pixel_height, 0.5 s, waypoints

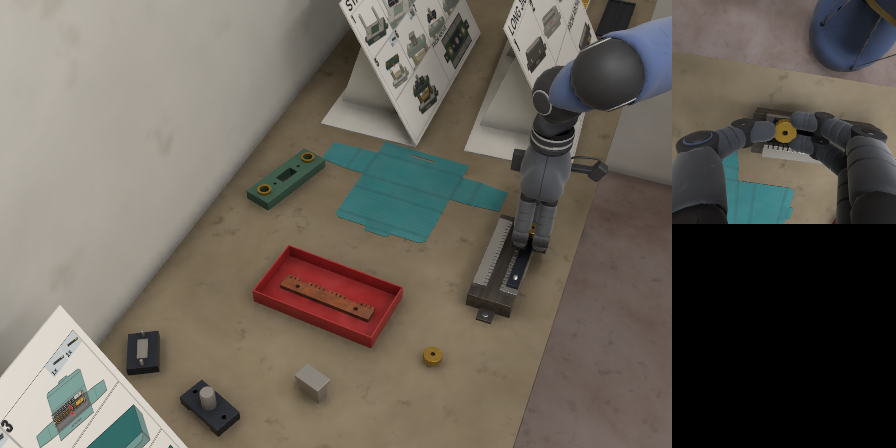R 297 943 959, 0 100 0, -31 0 -95, 15, tips 0 -21 158, 15 16 160, -15 17 160. Base. Camera 987, -1 69 72, 100 1 0

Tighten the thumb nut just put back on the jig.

R532232044500563500486t500509495i500491496m500491496 B500500500
